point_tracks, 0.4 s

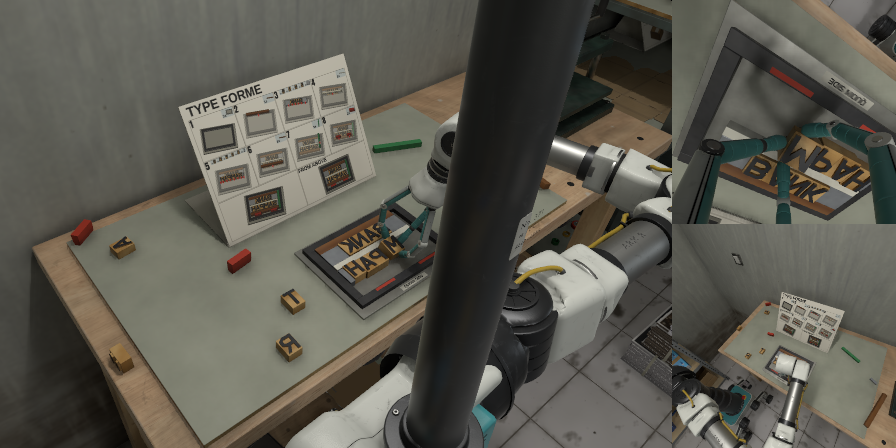R 131 36 1171, -30 64 71, -72 34 -61, 26, tips 0 -3 199, 25 14 199, -23 13 199. Base. Camera 854, 5 -74 -67
0: (421.5, 201.9, 1.086)
1: (405.3, 236.2, 1.185)
2: (390.8, 244.2, 1.157)
3: (0.000, -0.003, 0.199)
4: (0.025, 0.014, 0.199)
5: (-0.023, 0.013, 0.199)
base: (0.000, 0.000, 0.000)

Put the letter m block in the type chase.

0: (419.3, 205.1, 1.087)
1: (400.9, 240.3, 1.182)
2: (391.1, 245.8, 1.163)
3: (0.000, -0.001, 0.198)
4: (0.014, 0.012, 0.197)
5: (-0.012, 0.010, 0.197)
